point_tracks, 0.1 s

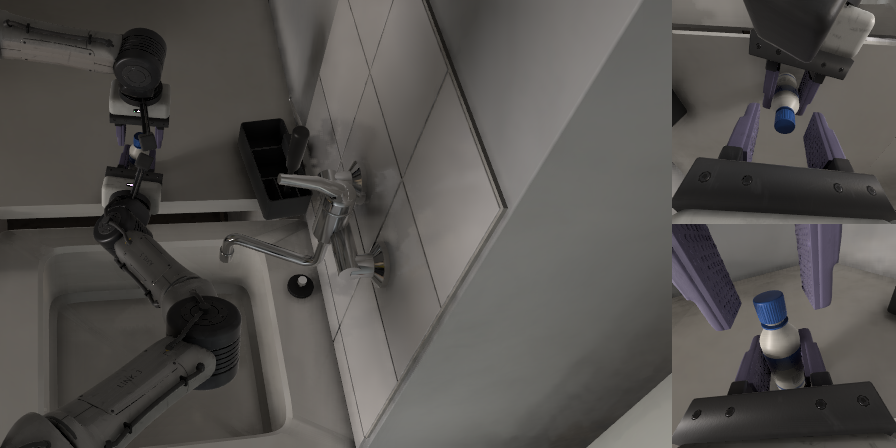R -347 -116 1514, 1 -78 63, 98 13 16, 32. L -334 -153 1465, -18 59 79, -98 -6 -18, 50. Base. Camera 1239, 20 -58 -78
0: (127.6, 209.7, 1.439)
1: (123.2, 155.1, 1.510)
2: (153.2, 159.4, 1.518)
10: (139.6, 83.1, 1.370)
11: (118.3, 131.8, 1.458)
12: (160.3, 135.2, 1.471)
base: (0.000, 0.000, 0.000)

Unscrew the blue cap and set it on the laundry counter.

0: (127.5, 209.9, 1.438)
1: (132.1, 156.6, 1.512)
2: (144.2, 158.3, 1.515)
10: (140.9, 85.4, 1.373)
11: (125.8, 129.0, 1.469)
12: (152.5, 141.8, 1.465)
